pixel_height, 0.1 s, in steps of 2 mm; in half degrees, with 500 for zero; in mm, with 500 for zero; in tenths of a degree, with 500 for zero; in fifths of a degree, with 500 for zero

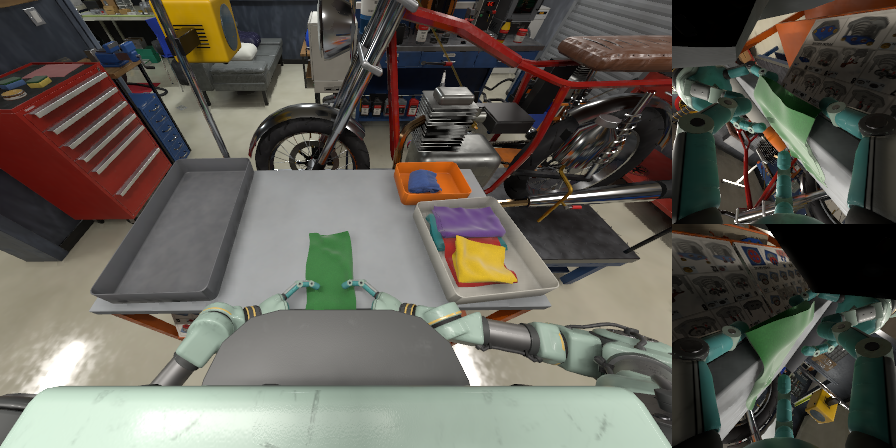R 26 600 190, -83 47 29, -44 -88 16, 87, tips 0 -52 147, 44 25 146, -45 26 147. L -52 600 189, 82 47 31, -44 88 -17, 86, tips 0 52 147, 43 -24 147, -45 -26 147. Base. Head 0 52. Camera 1490, 0 79 61, 100 0 0

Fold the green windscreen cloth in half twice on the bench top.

R344307450500500500502t500500500i502502501m500500500 L316307450500500500503t500500500i503497500m500500500 B500500500 E500500
